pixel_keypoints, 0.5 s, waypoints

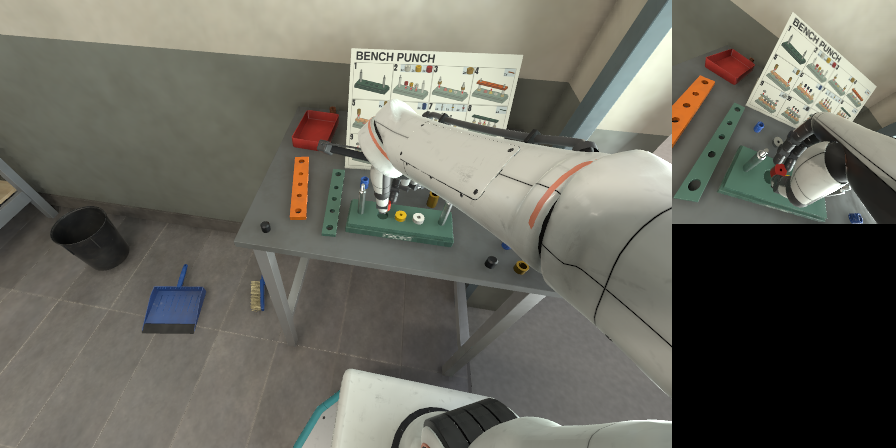R 113 -54 706, 1 64 77, 37 -72 59, 15, tips 21 48 176, 34 84 178, 9 83 177, -14 61 79, -31 60 72. Base. Camera 597, 0 -63 -78

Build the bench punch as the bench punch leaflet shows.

R555414527546478531548470518t501511497i499495498m500494497r500500500l501500500 B500500500
